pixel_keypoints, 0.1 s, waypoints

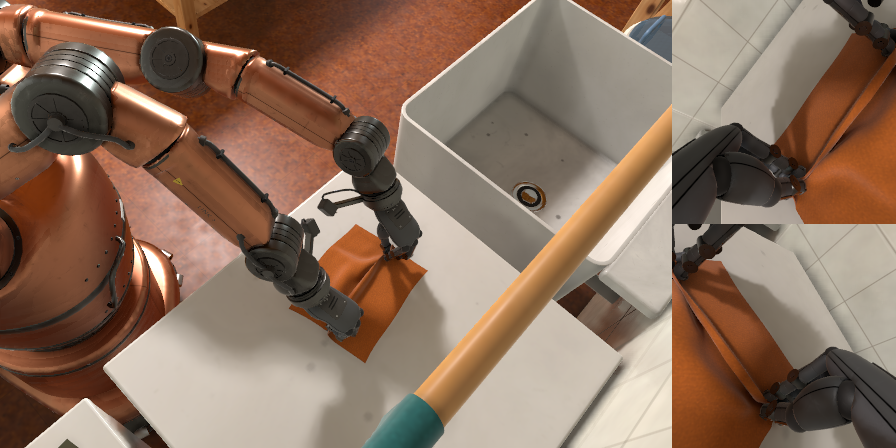R 4 159 923, -8 49 87, 89 43 -16, 0, tips 13 30 106, 20 40 105, 5 42 106, -9 36 47. L 93 49 993, -8 49 87, -75 -61 27, 0, tips 12 -32 105, 21 -40 105, 6 -43 106, -9 -36 47. Camera 894, 8 -49 -87

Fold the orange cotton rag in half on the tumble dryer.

R510599484495638486509648485t501516495i498495498m499493497r500499500 L568485490550532491559543491t502484494i497507497m499507497r500500500
